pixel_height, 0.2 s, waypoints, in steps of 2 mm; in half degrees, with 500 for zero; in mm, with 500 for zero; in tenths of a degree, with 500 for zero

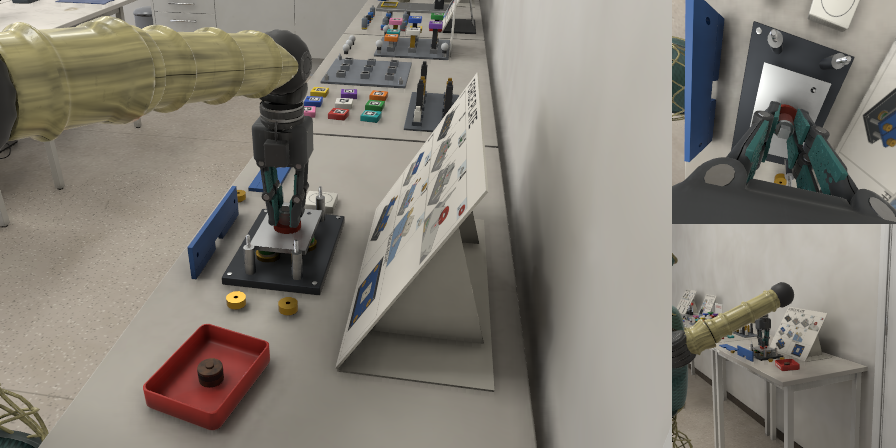R -75 460 846, 1 100 1, 98 0 -18, 21. Base. Camera 1358, 0 50 87, 100 -1 0

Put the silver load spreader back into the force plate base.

R286208449500499499492 B500500500
